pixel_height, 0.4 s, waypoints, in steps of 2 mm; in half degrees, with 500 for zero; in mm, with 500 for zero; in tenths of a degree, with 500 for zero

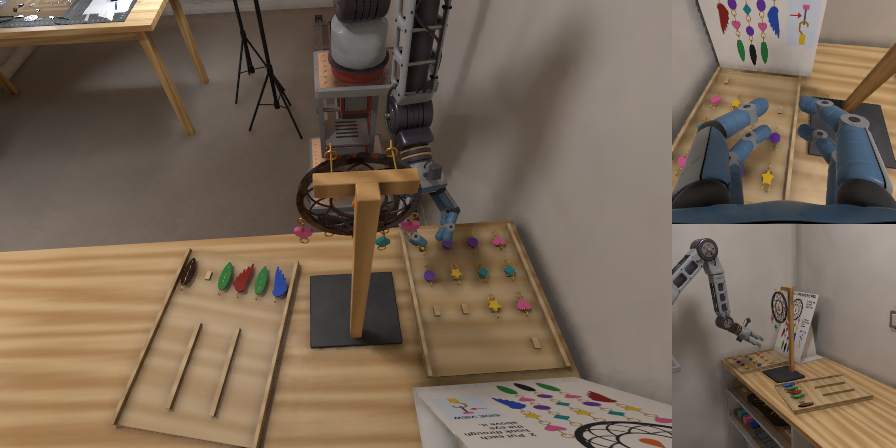R 178 576 352, 17 58 -80, -98 -1 -22, 33, tips 18 -24 146, 18 24 147, -18 24 147, -18 -24 147. Base. Camera 1551, -2 83 56, 100 2 0

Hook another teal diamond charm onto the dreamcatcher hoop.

R453237462552495507499t500500500i500501500m500500500r500500500 B500500500
